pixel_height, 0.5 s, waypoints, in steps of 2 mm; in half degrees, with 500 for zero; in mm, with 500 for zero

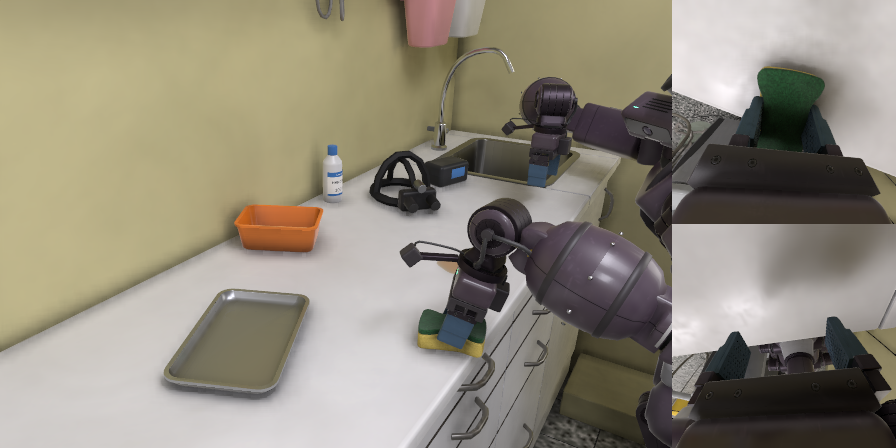R 484 410 1270, 0 100 0, 55 0 83, 94. L 177 470 724, -26 96 8, 29 0 96, 48. Camera 1358, 0 39 92, 100 0 0

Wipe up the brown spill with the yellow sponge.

R542174474 L455307458500500500498
